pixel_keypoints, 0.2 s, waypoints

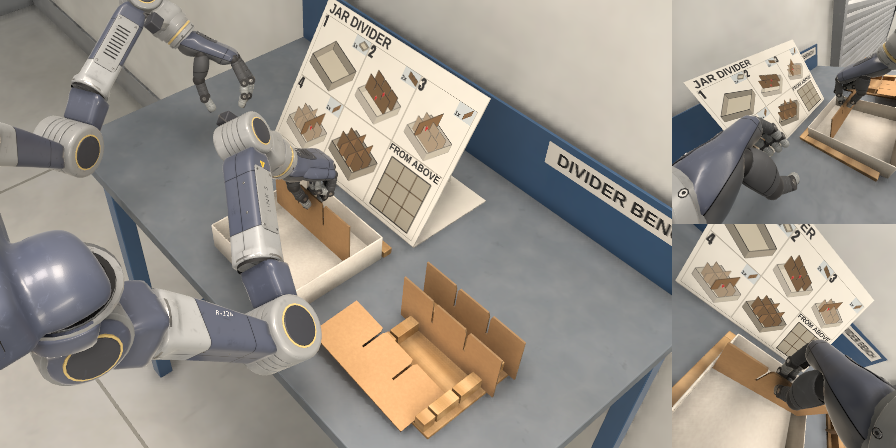R -43 -43 1390, 7 70 71, 79 -48 39, 0, tips 15 38 124, 24 52 126, 6 52 126, -10 42 57, -22 41 52. L -203 -226 1492, 15 92 35, -99 17 -2, 41, tips 15 -19 124, 21 -75 125, 4 -75 125, -12 -76 122, -27 -78 109. Base. Camera 1074, 0 -70 -72

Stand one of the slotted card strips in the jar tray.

R468386503468470502480461503t500509497i499496499m500497498r500500500l501500501 L377221500t499500500i500499500m500500500r500500500l500500500 B500500500
